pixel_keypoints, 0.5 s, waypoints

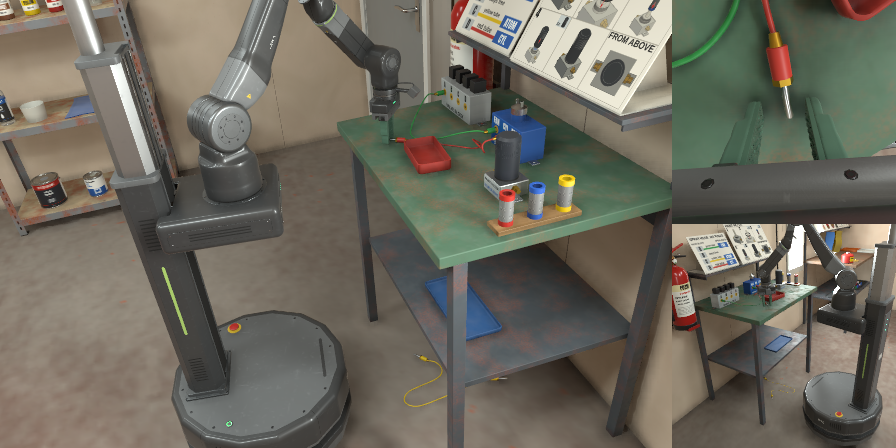R 152 -256 1638, 10 83 54, -40 54 -74, 34. Base. Camera 1570, -11 -83 -54

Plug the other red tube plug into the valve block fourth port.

R576315481568364489562375489 B500500500
